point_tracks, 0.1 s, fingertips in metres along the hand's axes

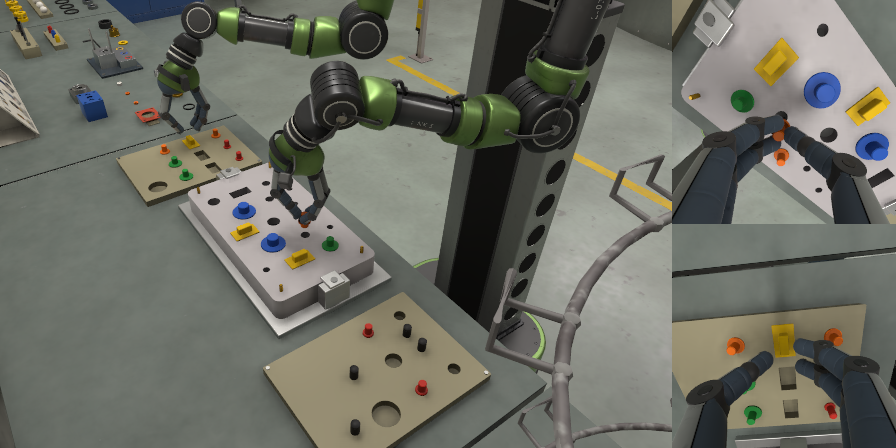R -343 -229 1248, 0 77 64, 82 -36 44, 20, tips 0 -19 146, 12 18 146, -12 18 147. L -60 -21 937, 3 78 63, -96 -14 22, 0, tips 0 8 145, 12 -9 147, -12 -9 147. Base. Camera 668, 0 -77 -64
0: (176.9, 74.5, 1.172)
1: (178.2, 126.2, 1.239)
2: (194.7, 121.3, 1.257)
3 thumb: (0.000, -0.019, 0.146)
4 index: (0.012, 0.018, 0.146)
5 middle: (-0.012, 0.018, 0.147)
10: (295.1, 151.0, 0.861)
11: (294.9, 209.8, 0.939)
12: (305.9, 211.5, 0.934)
13 thumb: (0.000, 0.008, 0.145)
14 index: (0.012, -0.009, 0.147)
15 middle: (-0.012, -0.009, 0.147)
base: (0.000, 0.000, 0.000)

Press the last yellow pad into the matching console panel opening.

0: (178.8, 84.4, 1.187)
1: (179.8, 134.9, 1.254)
2: (196.1, 130.0, 1.272)
5 middle: (-0.012, 0.018, 0.146)
10: (294.2, 159.7, 0.872)
11: (295.3, 217.3, 0.949)
12: (306.1, 218.8, 0.945)
13 thumb: (0.000, 0.004, 0.143)
14 index: (0.012, -0.005, 0.145)
15 middle: (-0.012, -0.006, 0.145)
